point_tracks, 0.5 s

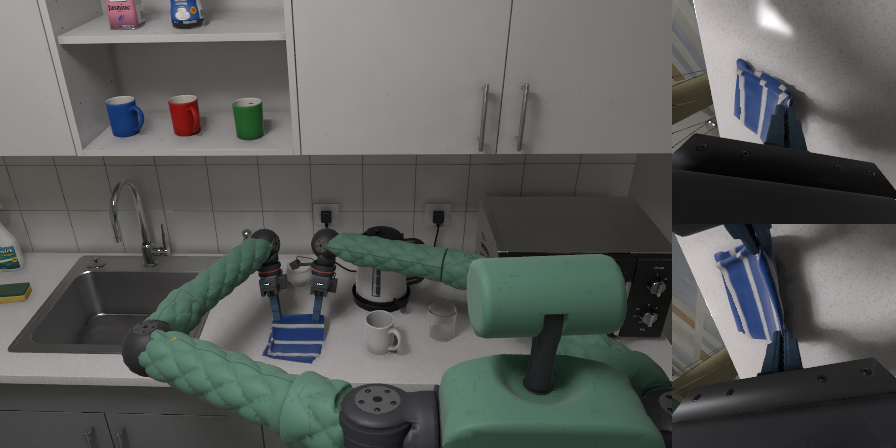R -56 260 1715, -15 98 15, 7 -14 99, 4. L -167 261 1721, 16 98 13, 7 -14 99, 3. Camera 2027, -3 -87 -49
0: (321.4, 273.7, 1.697)
1: (314.9, 315.7, 1.703)
2: (315.8, 313.3, 1.727)
10: (269.1, 273.8, 1.706)
11: (277.1, 313.4, 1.733)
12: (275.8, 315.8, 1.710)

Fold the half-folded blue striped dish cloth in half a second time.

0: (322.4, 276.9, 1.732)
1: (315.8, 318.8, 1.731)
2: (317.0, 315.4, 1.765)
10: (271.5, 276.4, 1.741)
11: (279.4, 314.9, 1.772)
12: (277.6, 318.2, 1.738)
